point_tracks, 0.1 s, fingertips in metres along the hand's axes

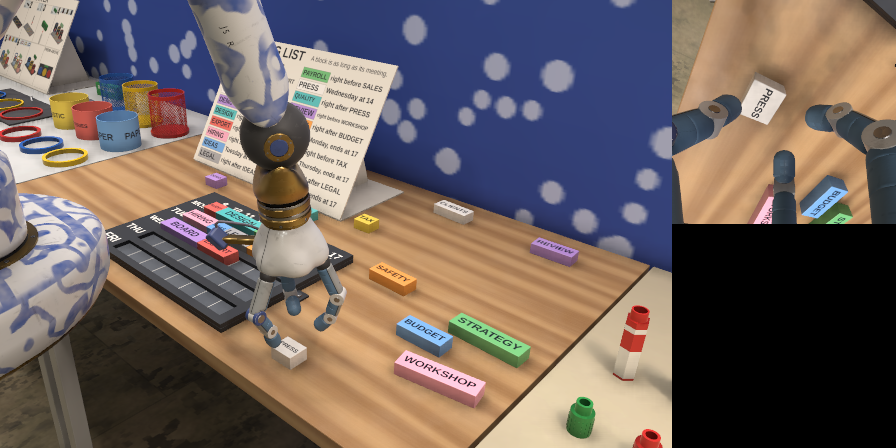R -47 119 800, 7 85 52, 67 -43 61, 48, tips 0 -43 146, 23 13 147, -23 14 147. Base. Camera 514, 1 -90 -44
0: (287.6, 237.7, 0.738)
1: (278.4, 331.6, 0.779)
2: (316.7, 303.7, 0.821)
3 thumb: (0.000, -0.043, 0.146)
4 index: (0.023, 0.013, 0.147)
5 middle: (-0.023, 0.014, 0.147)
base: (0.000, 0.000, 0.000)

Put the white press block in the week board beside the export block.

0: (287.5, 239.0, 0.739)
1: (278.6, 332.7, 0.781)
2: (316.7, 304.9, 0.822)
